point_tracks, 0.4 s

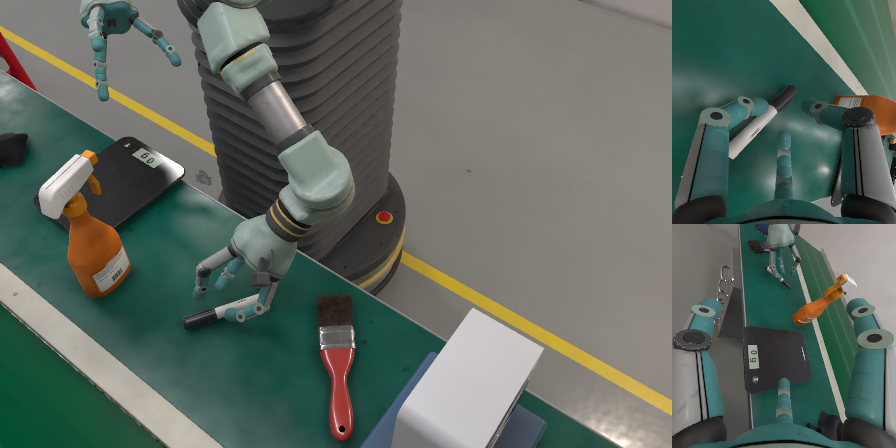R -350 -262 1010, 35 90 -24, -89 25 -38, 142, tips 0 -82 147, 71 41 147, -71 41 147. L -169 105 880, -64 67 37, -66 -25 -71, 44, tips 0 31 146, 25 -14 146, -26 -15 146. Camera 774, 0 -66 -75
0: (105.9, 6.5, 1.039)
1: (173.3, 58.3, 1.041)
2: (73.7, 73.2, 0.980)
3: (0.000, -0.082, 0.147)
4: (0.071, 0.041, 0.147)
5: (-0.071, 0.041, 0.147)
10: (268.1, 240.4, 0.836)
11: (200.4, 291.7, 0.858)
12: (235.4, 298.8, 0.903)
13: (0.000, 0.031, 0.146)
14: (0.025, -0.014, 0.146)
15: (-0.026, -0.015, 0.146)

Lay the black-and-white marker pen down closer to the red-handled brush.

0: (106.0, 6.5, 1.039)
1: (173.4, 58.3, 1.041)
2: (73.8, 73.1, 0.980)
10: (266.6, 252.3, 0.852)
11: (201.0, 302.5, 0.874)
12: (233.6, 308.7, 0.917)
14: (0.026, -0.015, 0.147)
15: (-0.026, -0.015, 0.147)
